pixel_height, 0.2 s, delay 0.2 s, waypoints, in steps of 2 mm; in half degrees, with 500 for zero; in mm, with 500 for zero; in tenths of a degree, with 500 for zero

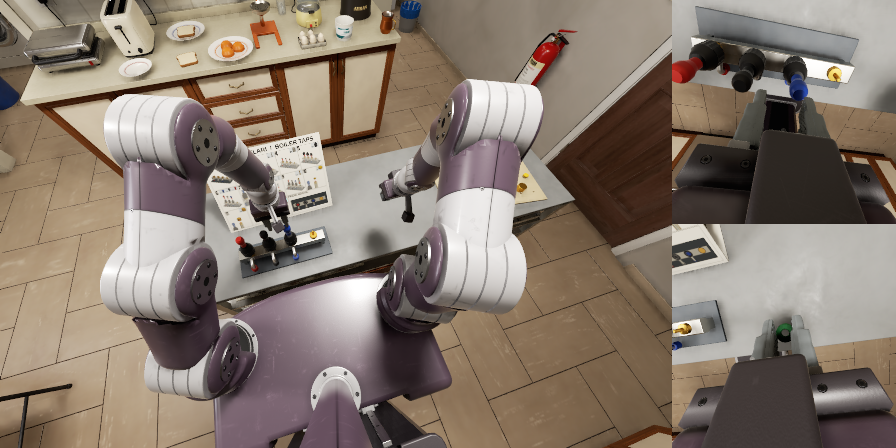R 162 650 443, -12 92 37, 95 1 30, 19. L -178 670 352, 0 100 0, 96 0 27, 40. Base. Camera 1716, 0 89 46, 100 0 0

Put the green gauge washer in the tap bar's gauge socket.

R368198528501476500497 L252227528500500501503 B500501500
